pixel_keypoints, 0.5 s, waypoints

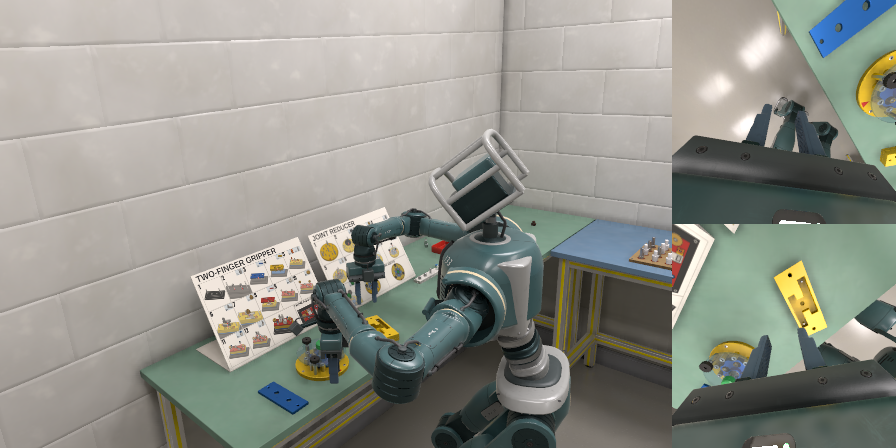R 95 233 1617, 6 95 32, 98 -11 15, 38. L -3 356 1247, 5 95 31, 7 -31 95, 34. Base. Camera 861, -6 -95 -31

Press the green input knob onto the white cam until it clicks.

R531554506523609506541605506 L495654500 B500500500
